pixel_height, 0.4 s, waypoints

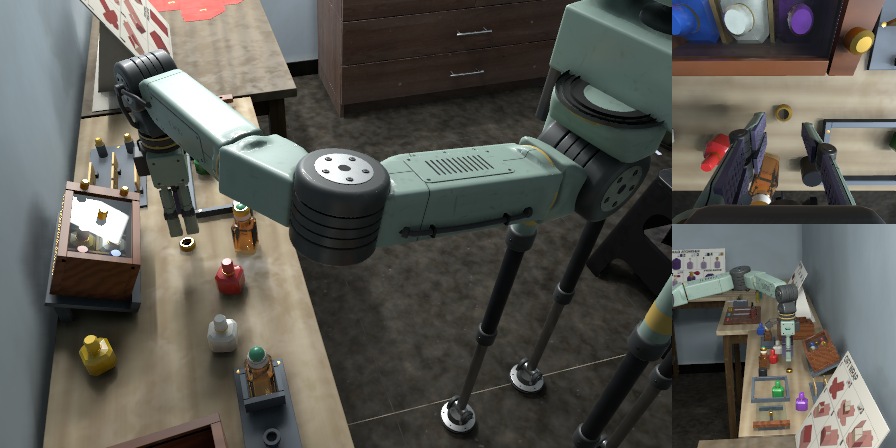R -252 626 680, 0 100 0, -25 0 97, 43. Camera 699, 0 69 72, 100 0 0

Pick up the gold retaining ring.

R183221056500500500500
